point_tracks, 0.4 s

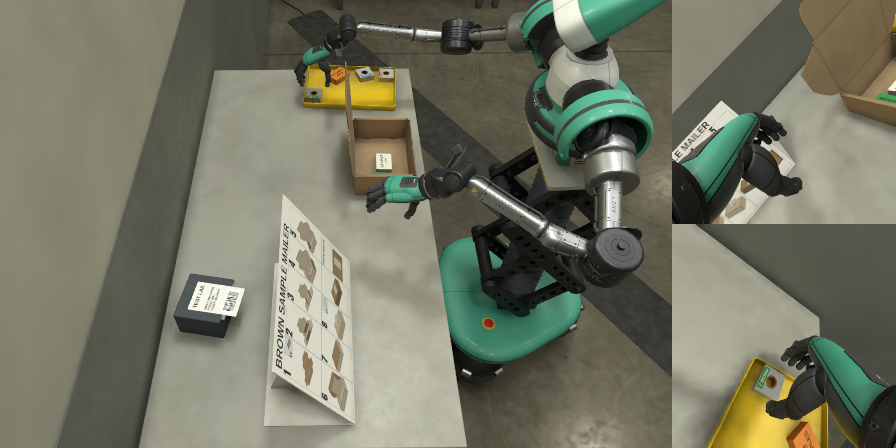R -69 -455 1849, 1 64 77, -99 -9 9, 66, tips 15 6 125, 21 87 126, 4 87 126, -13 87 122, -27 88 110. L 133 -39 1368, -18 57 80, 92 39 -7, 69, tips 14 -5 124, 21 -89 125, 4 -89 125, -12 -90 122, -28 -91 108. Base. Camera 1208, 0 -63 -77
0: (312.1, 49.1, 1.756)
1: (326.6, 82.6, 1.845)
2: (300.3, 80.6, 1.852)
3: (0.015, 0.006, 0.125)
4: (0.021, 0.087, 0.126)
5: (0.004, 0.087, 0.126)
6: (-0.013, 0.087, 0.122)
7: (-0.027, 0.088, 0.110)
10: (404.4, 174.3, 1.272)
11: (408.0, 213.7, 1.365)
12: (373.3, 199.3, 1.371)
13: (0.014, -0.005, 0.124)
14: (0.021, -0.089, 0.125)
15: (0.004, -0.089, 0.125)
16: (-0.012, -0.090, 0.122)
17: (-0.028, -0.091, 0.108)
base: (0.000, 0.000, 0.000)

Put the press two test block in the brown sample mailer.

0: (312.1, 49.8, 1.756)
1: (326.4, 83.2, 1.845)
2: (300.1, 81.1, 1.852)
7: (-0.027, 0.089, 0.109)
10: (404.5, 174.3, 1.272)
11: (408.1, 213.8, 1.365)
12: (373.3, 199.3, 1.371)
13: (0.015, -0.005, 0.124)
15: (0.004, -0.090, 0.125)
17: (-0.028, -0.091, 0.109)
